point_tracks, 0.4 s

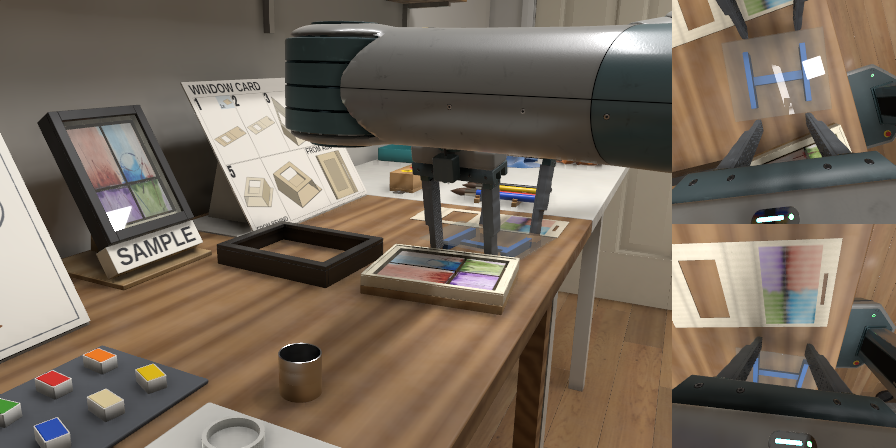R 302 0 1049, -13 99 9, 78 16 -61, 80. L 194 35 922, 14 90 41, 78 16 -61, 80. Base. Camera 297, -1 -97 -26
0: (519.5, 154.3, 1.037)
1: (482.1, 218.7, 1.079)
2: (536.9, 227.9, 1.018)
10: (457.8, 172.1, 0.873)
11: (492.6, 251.9, 0.891)
12: (433.5, 240.1, 0.952)
base: (0.000, 0.000, 0.000)

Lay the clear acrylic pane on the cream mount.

0: (518.2, 155.3, 1.034)
1: (480.7, 220.0, 1.076)
2: (535.6, 229.2, 1.014)
10: (459.7, 171.7, 0.877)
11: (494.2, 251.1, 0.896)
12: (435.2, 239.4, 0.957)
